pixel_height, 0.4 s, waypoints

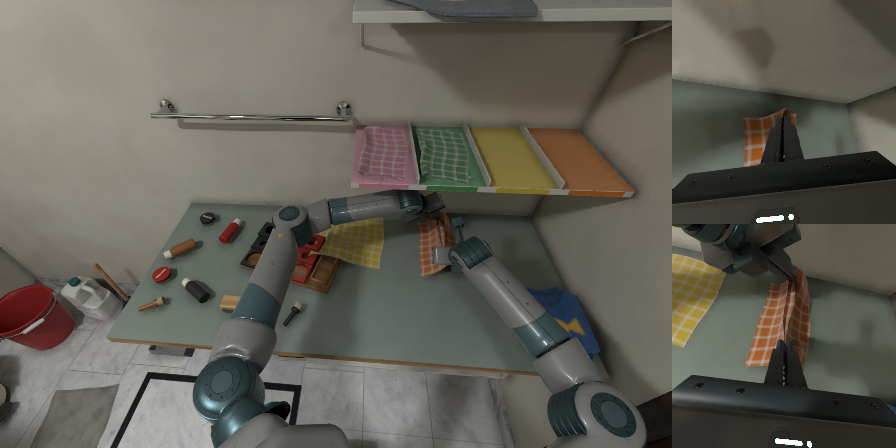R 325 761 612, 11 78 62, 99 -7 -9, 3. L 335 763 801, 55 69 47, 80 -59 -7, 3. Base. Camera 834, -2 71 71, 100 3 0

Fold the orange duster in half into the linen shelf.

R448256089500500503499 L436214086498501481498 B500500500
